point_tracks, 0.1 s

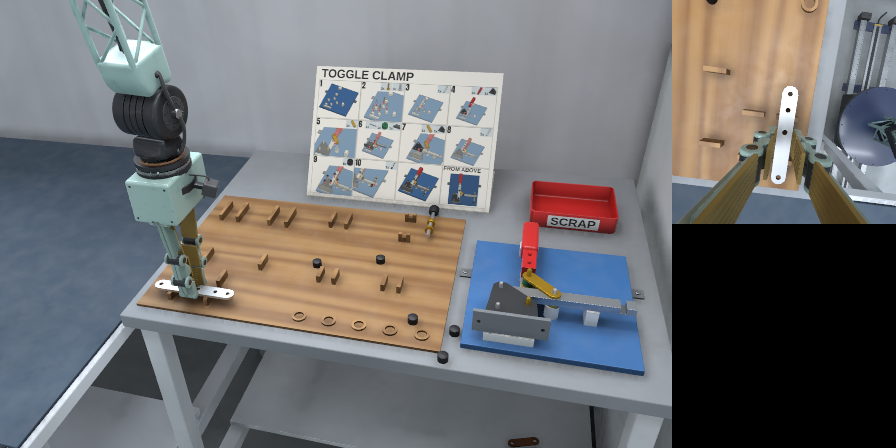R -268 105 1141, 6 83 55, -28 55 -79, 24. Base. Camera 744, -6 -83 -55
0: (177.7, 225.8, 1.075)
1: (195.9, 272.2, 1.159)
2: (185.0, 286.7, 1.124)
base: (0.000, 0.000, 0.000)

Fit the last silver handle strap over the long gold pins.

0: (178.4, 224.2, 1.072)
1: (193.7, 274.7, 1.147)
2: (188.7, 281.4, 1.131)
